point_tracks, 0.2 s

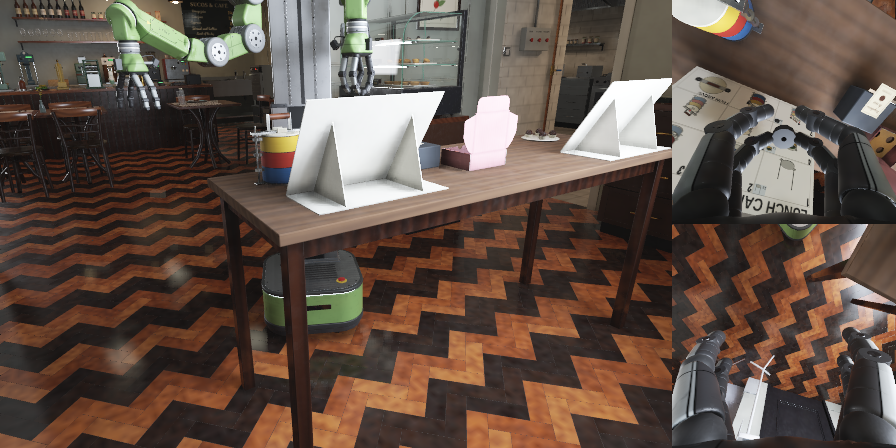R -616 -372 1360, 2 94 34, 81 18 -55, 126, tips 18 -74 147, 18 74 147, -18 74 147, -18 -74 147. L 62 -397 1280, 2 94 34, 61 -29 74, 22, tips 18 19 146, 18 -19 147, -18 -19 147, -18 20 147. Base. Camera 1160, -2 -94 -34
0: (130.5, 62.8, 1.319)
1: (124.5, 103.0, 1.401)
2: (150.9, 104.6, 1.320)
3: (0.018, -0.074, 0.147)
4: (0.018, 0.074, 0.147)
5: (-0.018, 0.074, 0.147)
6: (-0.018, -0.074, 0.147)
10: (355.7, 43.5, 1.239)
11: (360.2, 87.3, 1.296)
12: (351.9, 88.1, 1.264)
13: (0.018, 0.019, 0.146)
14: (0.018, -0.019, 0.147)
15: (-0.018, -0.019, 0.147)
16: (-0.018, 0.020, 0.147)
base: (0.000, 0.000, 0.000)

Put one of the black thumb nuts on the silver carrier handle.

0: (130.2, 63.0, 1.319)
1: (124.4, 103.3, 1.400)
2: (150.6, 104.8, 1.319)
10: (355.5, 43.5, 1.238)
11: (360.0, 87.3, 1.295)
12: (351.6, 88.2, 1.264)
14: (0.018, -0.019, 0.146)
15: (-0.018, -0.006, 0.143)
16: (-0.018, 0.006, 0.143)
base: (-0.003, -0.007, 0.012)
